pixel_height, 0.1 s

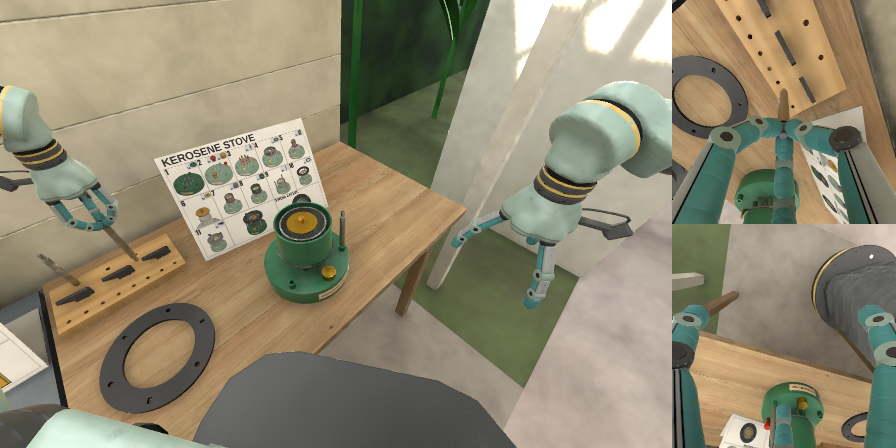R 297 378 283, 0 100 0, -84 0 -54, 142, tips 0 -82 147, 71 40 147, -71 41 147. L -504 412 405, 0 100 0, -68 0 73, 4, tips 0 10 145, 9 -5 146, -8 -4 145. Base. Camera 639, 0 72 69, 100 0 0

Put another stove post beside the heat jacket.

R505257261500500500500i500500500m500500500 L128222231500500499497t500487493i481510487m518509488 B500500500
